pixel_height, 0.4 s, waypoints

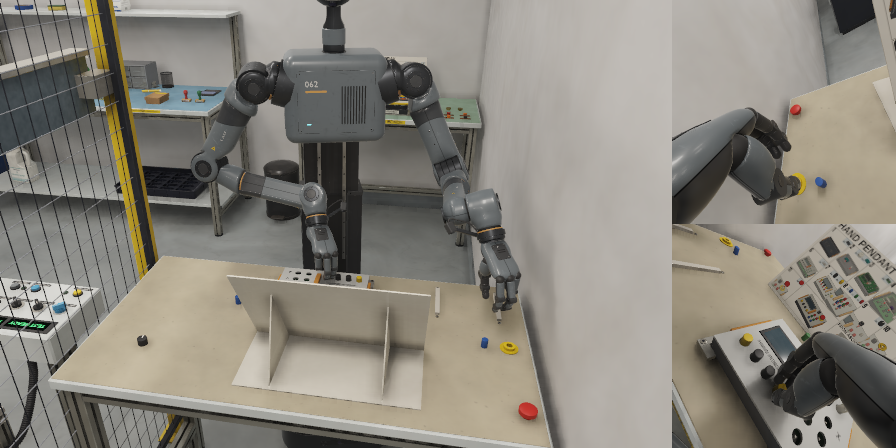R -23 810 1286, 0 100 0, 25 0 -97, 6, tips 17 35 123, 24 57 125, 6 57 125, -14 43 56. L 364 724 1029, 0 100 0, -34 0 94, 35, tips 17 -21 123, 26 -72 125, 6 -72 125, -13 -40 66. Camera 863, 0 45 89, 100 0 0

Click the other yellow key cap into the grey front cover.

R327271055500500500505t500497500i500502499m500503500r500499502 L491299139501502500499t500500500i500500500m500501500r500500500
